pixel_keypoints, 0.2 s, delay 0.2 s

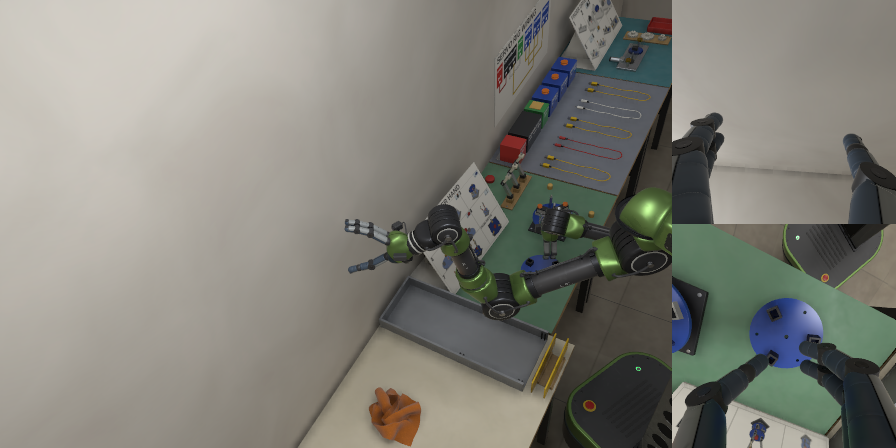R 743 91 2026, 20 67 72, -9 74 -67, 33, tips 0 -26 145, 12 25 147, -12 25 147. L 41 60 1434, -100 2 8, 7 76 64, 126, tips 0 75 145, 12 -74 147, -12 -74 146. Base. Camera 2592, -20 -66 -72

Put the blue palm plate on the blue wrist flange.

R706540504704561505703583503t500499500i500500500m500501501 L563533500i500500500m500499500 B500500500
